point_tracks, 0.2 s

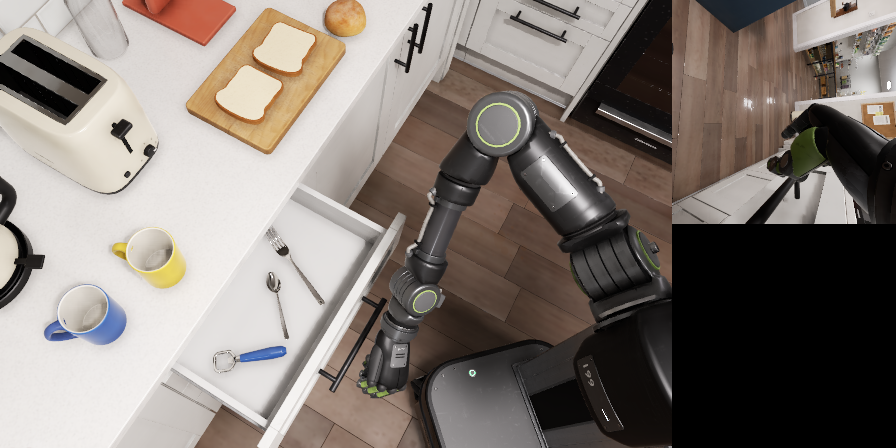R 66 285 1053, -52 42 75, 16 90 -40, 24, tips 16 22 113, 18 75 113, 6 50 71, -12 46 64, -26 44 58. Camera 1108, 2 -40 -92
0: (411.6, 363.0, 0.963)
1: (369.0, 366.3, 1.061)
2: (373.5, 390.8, 1.044)
3: (0.016, 0.022, 0.113)
4: (0.018, 0.075, 0.113)
5: (0.006, 0.050, 0.071)
6: (-0.012, 0.046, 0.064)
7: (-0.026, 0.044, 0.058)

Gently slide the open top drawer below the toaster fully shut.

0: (406.8, 361.8, 0.985)
1: (363.5, 365.2, 1.081)
2: (367.9, 389.4, 1.063)
4: (0.017, 0.079, 0.113)
